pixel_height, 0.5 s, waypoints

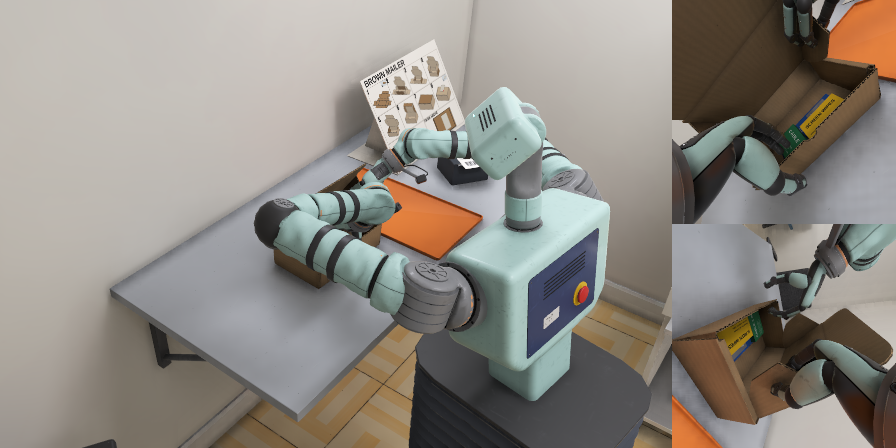R 58 972 1466, -52 81 28, -63 -14 -77, 0, tips 12 33 103, 16 42 104, 2 44 103. L 29 1012 1296, 3 100 -3, 76 -4 -65, 40, tips 12 -13 104, 18 -66 105, 4 -65 105. Base. Camera 1098, 0 59 81, 100 0 0

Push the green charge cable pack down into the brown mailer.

R356195126t505524487i500482489m501494497 L343262041499500499501t500501500i500501500m500500500
